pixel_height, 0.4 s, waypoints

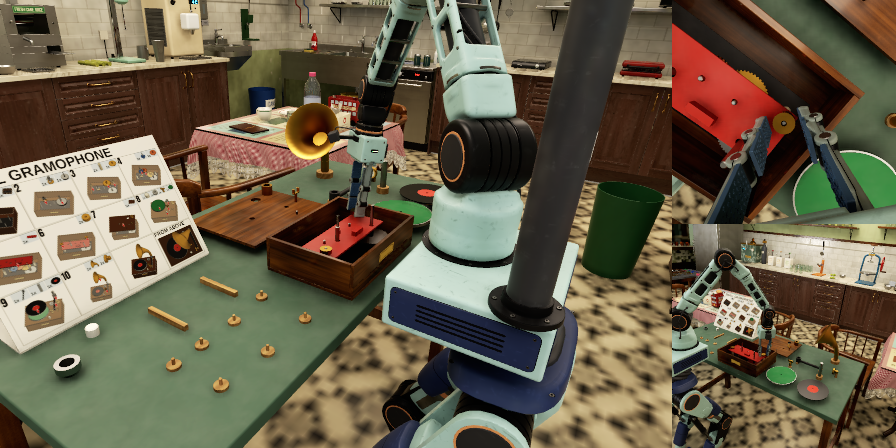R 65 438 1052, -11 99 -6, -35 2 94, 36. Base. Camera 530, 1 42 91, 100 -3 0

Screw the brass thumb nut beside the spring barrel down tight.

R355204093505513488500 B500500500
